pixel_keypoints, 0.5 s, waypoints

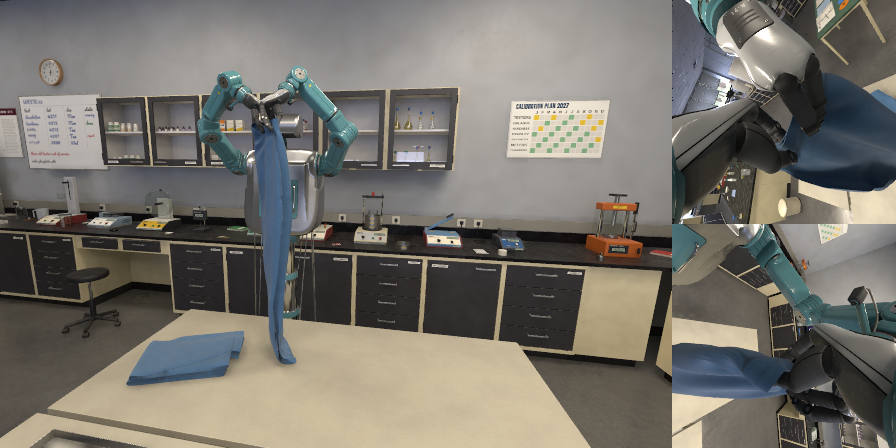R -263 -352 1174, 23 94 -26, 90 -10 43, 1, tips 15 36 125, 22 52 126, 5 54 128. L -231 -348 1124, 9 99 -10, 90 -3 44, 2, tips 14 -33 124, 23 -49 125, 8 -51 127. Base. Camera 778, 1 -98 -18

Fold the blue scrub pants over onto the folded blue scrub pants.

R417322499420363500423363496t504533485i497479490m500486492 L426313497429361495426360499t505471488i496520490m497512493 B500500500
